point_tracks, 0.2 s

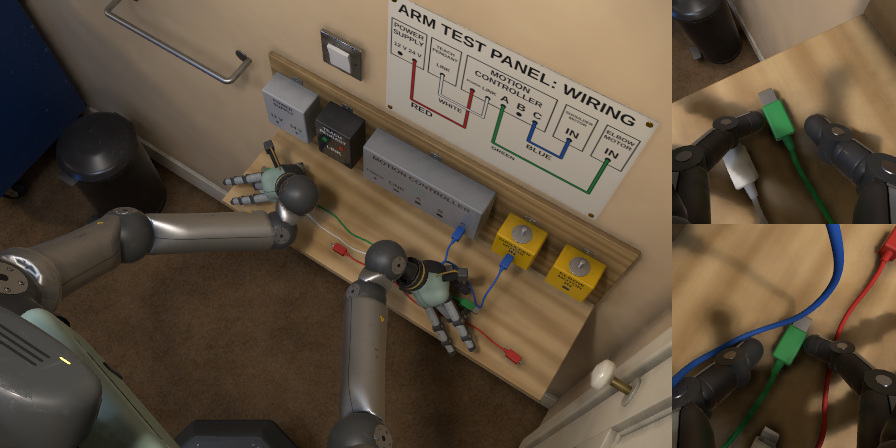R 256 153 1432, 71 37 60, -7 88 -46, 29, tips 0 -25 145, 23 103 129, 0 22 147, -23 103 129. L -136 -110 1574, -28 -24 93, 91 -37 18, 29, tips 0 24 145, 23 -102 129, 0 -22 146, -23 -102 129. Base. Camera 1395, -5 -42 -91
0: (424.8, 280.2, 1.360)
1: (462.8, 288.3, 1.443)
2: (463.1, 311.2, 1.421)
3: (0.000, -0.025, 0.145)
4: (0.023, 0.103, 0.129)
5: (0.000, 0.022, 0.147)
6: (-0.023, 0.103, 0.129)
10: (285.0, 183.0, 1.462)
11: (283.4, 168.8, 1.578)
12: (262.9, 176.8, 1.569)
13: (0.000, 0.024, 0.145)
14: (0.023, -0.102, 0.129)
15: (0.000, -0.022, 0.146)
16: (-0.023, -0.102, 0.129)
base: (0.000, 0.000, 0.000)

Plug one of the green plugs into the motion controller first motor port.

0: (424.6, 281.3, 1.359)
1: (462.7, 291.4, 1.440)
2: (462.9, 310.2, 1.421)
3: (0.000, -0.020, 0.145)
5: (0.000, 0.017, 0.147)
6: (-0.023, 0.103, 0.128)
10: (283.9, 183.2, 1.462)
11: (280.6, 169.7, 1.577)
12: (263.4, 176.4, 1.569)
13: (0.000, 0.019, 0.145)
15: (0.000, -0.019, 0.147)
16: (-0.023, -0.103, 0.130)
